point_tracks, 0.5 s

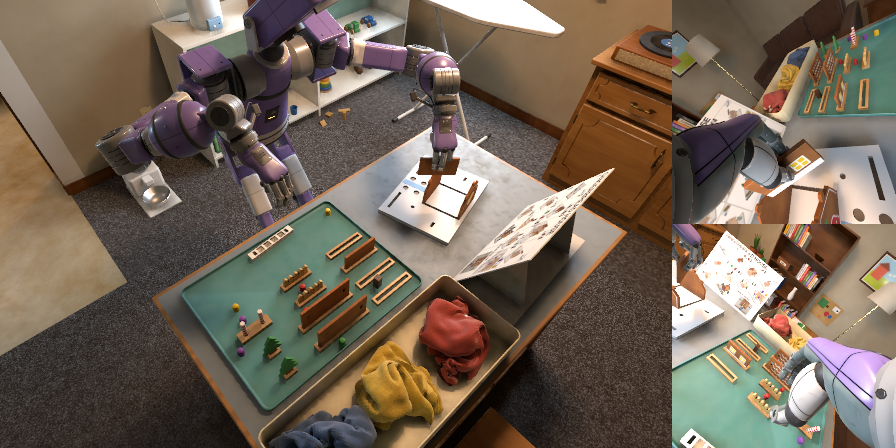R -145 -74 1021, 1 65 76, 79 46 -40, 41, tips 15 19 124, 21 75 126, 4 75 126, -13 75 122. L 288 -172 1204, 9 65 76, 4 -76 65, 3, tips 15 -38 125, 24 -56 126, 7 -56 125, -10 -42 56. Base. Camera 1816, -1 -65 -76
0: (269.1, 154.0, 0.930)
1: (266.2, 187.2, 1.033)
2: (284.6, 197.9, 1.009)
3: (0.015, 0.019, 0.124)
4: (0.021, 0.075, 0.126)
5: (0.004, 0.075, 0.126)
6: (-0.013, 0.075, 0.122)
10: (440.1, 128.5, 1.114)
11: (435.5, 160.2, 1.212)
12: (436.4, 165.5, 1.197)
13: (0.015, -0.038, 0.125)
14: (0.024, -0.056, 0.126)
15: (0.007, -0.056, 0.125)
16: (-0.010, -0.042, 0.056)
base: (0.000, 0.000, 0.000)

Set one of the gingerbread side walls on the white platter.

5: (0.004, 0.074, 0.126)
10: (461.2, 117.6, 1.147)
11: (456.9, 148.7, 1.245)
12: (455.8, 153.2, 1.234)
13: (0.017, -0.056, 0.118)
14: (0.022, -0.048, 0.123)
15: (0.005, -0.047, 0.122)
